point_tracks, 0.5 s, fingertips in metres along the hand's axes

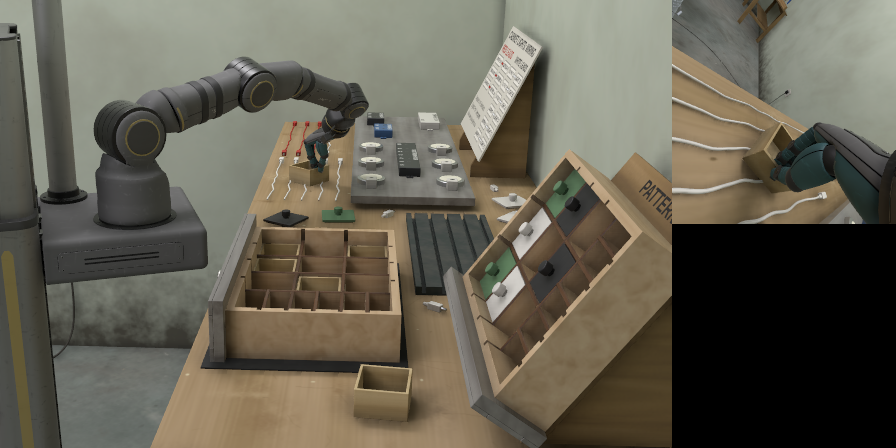R -41 -133 2120, 6 87 48, -73 -29 61, 0, tips 12 34 104, 18 44 106, 4 45 105. Base. Camera 593, 1 -95 -32
0: (313.9, 119.8, 2.062)
1: (320.7, 167.9, 2.114)
2: (314.6, 165.8, 2.126)
3 thumb: (0.012, 0.034, 0.104)
4 index: (0.018, 0.044, 0.106)
5 middle: (0.004, 0.045, 0.105)
base: (0.000, 0.000, 0.000)

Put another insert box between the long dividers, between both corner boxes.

0: (313.8, 113.7, 2.058)
1: (320.8, 162.1, 2.109)
2: (314.6, 160.0, 2.122)
3 thumb: (0.019, 0.072, 0.078)
4 index: (0.015, 0.015, 0.088)
5 middle: (0.004, 0.031, 0.097)
